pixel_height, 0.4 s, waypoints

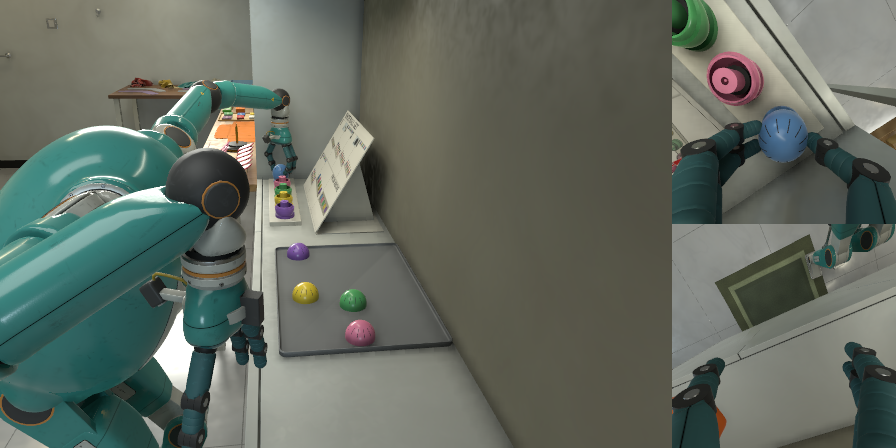R -111 375 416, 0 100 0, 23 0 97, 126, tips 0 -75 146, 12 74 147, -12 74 147. L -183 480 1650, -1 100 0, -82 0 57, 46, tips 0 31 145, 12 -31 146, -12 -31 146. Base. Camera 543, 1 38 92, 100 -2 0

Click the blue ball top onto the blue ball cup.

R224396168i500500500m500500500 L280170055500500500502t500501500i500498500m500498500 B500500500
